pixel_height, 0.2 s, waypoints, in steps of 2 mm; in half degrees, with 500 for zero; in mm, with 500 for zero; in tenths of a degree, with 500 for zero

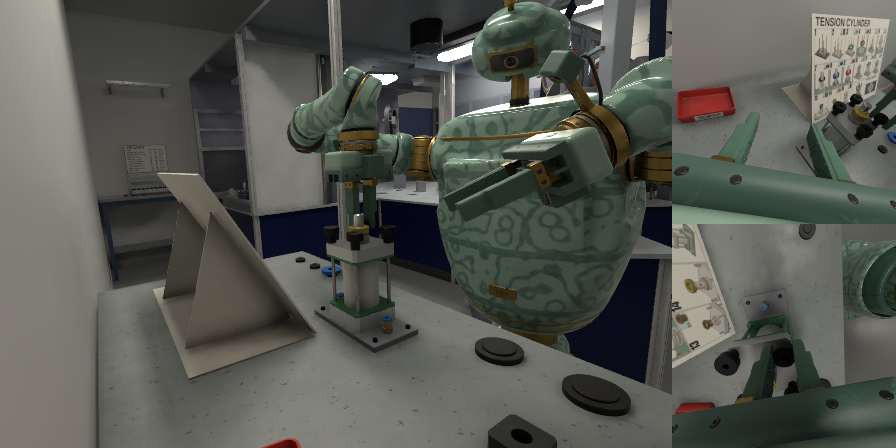R 40 109 605, 1 100 -1, 81 0 58, 22. L 136 54 385, -90 43 9, 10 0 99, 56. Base. Camera 1125, -1 18 98, 100 5 0

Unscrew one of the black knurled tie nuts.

R361221508500440501478 L462203535
